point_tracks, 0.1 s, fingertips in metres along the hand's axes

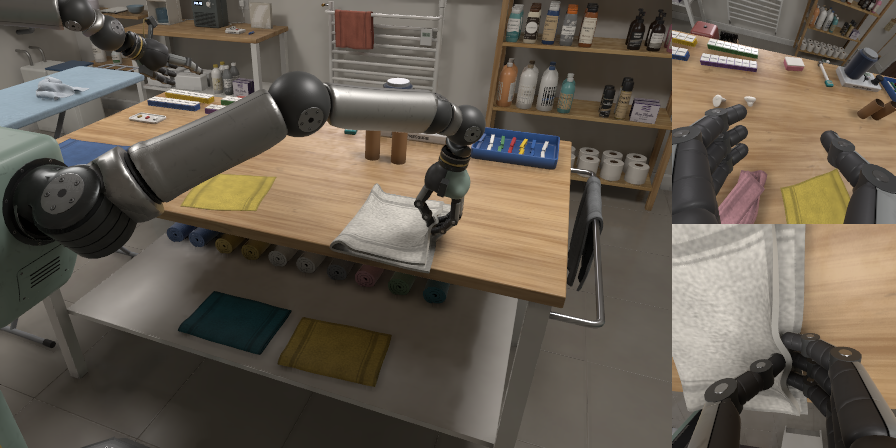R 213 -4 1131, -14 79 60, 91 34 -24, 2, tips 0 -7 142, 23 7 145, 0 13 146, -23 7 145. L -403 -403 1376, 49 12 86, 87 6 -50, 76, tips 0 48 145, 23 -46 147, 0 -46 147, -23 -46 147. Camera 1466, -1 -86 -51
0: (447.9, 174.5, 1.059)
1: (428.3, 219.6, 1.133)
2: (438.1, 223.0, 1.128)
3 thumb: (0.000, -0.007, 0.142)
4 index: (0.023, 0.007, 0.145)
5 middle: (0.000, 0.013, 0.146)
6 ring: (-0.023, 0.007, 0.145)
10: (146.1, 52.5, 1.272)
11: (195.7, 69.1, 1.352)
12: (169.7, 72.2, 1.399)
13 thumb: (0.000, 0.048, 0.145)
14 index: (0.023, -0.046, 0.147)
15 middle: (0.000, -0.046, 0.147)
16 ring: (-0.023, -0.046, 0.147)

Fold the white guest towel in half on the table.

0: (448.8, 175.3, 1.058)
1: (429.6, 220.2, 1.133)
2: (438.5, 223.5, 1.127)
3 thumb: (0.000, -0.005, 0.141)
4 index: (0.023, 0.007, 0.144)
5 middle: (0.000, 0.008, 0.145)
6 ring: (-0.023, 0.007, 0.144)
10: (146.2, 52.5, 1.272)
11: (195.8, 69.1, 1.352)
12: (169.8, 72.2, 1.399)
14 index: (0.023, -0.045, 0.147)
15 middle: (0.000, -0.045, 0.147)
16 ring: (-0.023, -0.045, 0.147)
